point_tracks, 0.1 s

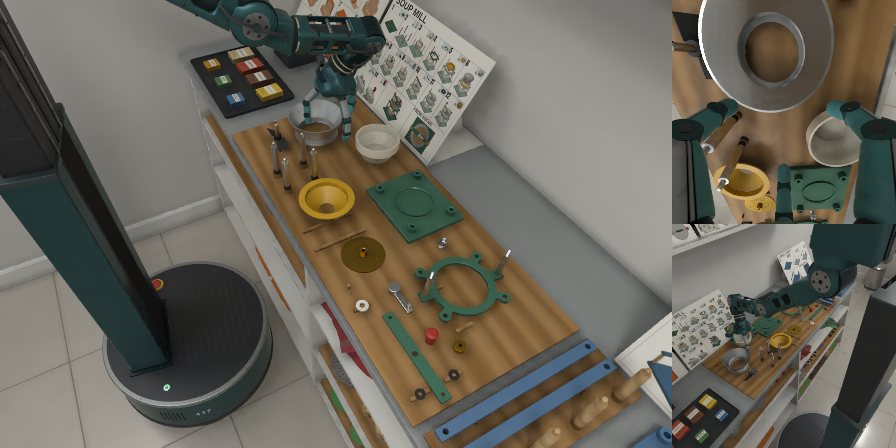R -2 -262 1219, -1 66 75, 99 10 -8, 113, tips 0 -67 153, 55 32 153, -55 32 153. Base. Camera 864, 0 -65 -76
0: (334.4, 78.2, 1.128)
1: (308.2, 118.0, 1.224)
2: (360.3, 122.1, 1.214)
3: (0.000, -0.067, 0.153)
4: (0.055, 0.032, 0.153)
5: (-0.055, 0.032, 0.153)
base: (0.000, 0.000, 0.000)

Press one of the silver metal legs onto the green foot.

0: (334.0, 80.9, 1.128)
1: (312.6, 117.1, 1.233)
2: (355.5, 127.6, 1.206)
3: (0.000, -0.060, 0.153)
4: (0.046, 0.027, 0.153)
5: (-0.046, 0.027, 0.153)
